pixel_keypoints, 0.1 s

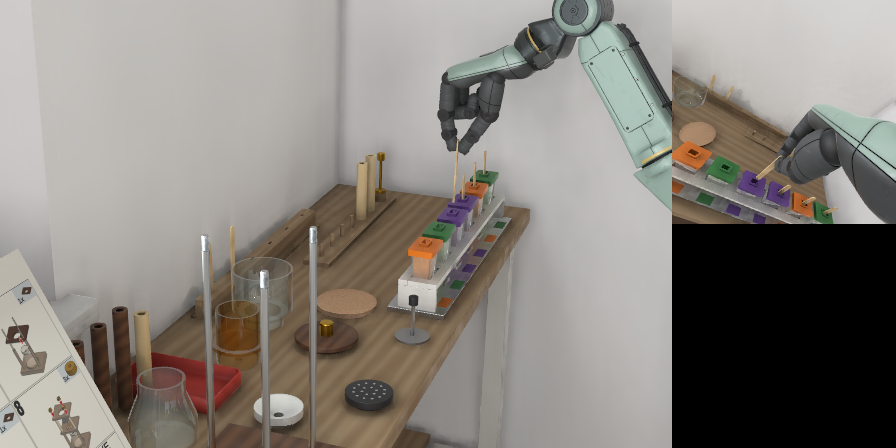R 185 -122 1668, -18 91 38, -88 -32 36, 0, tips 19 49 148, 22 65 149, 8 54 76, -14 52 68. Base. Camera 681, 1 -94 -35

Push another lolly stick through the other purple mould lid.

R639264499627382500615376500t503512495i502487495m500500500r500499501 B500500500
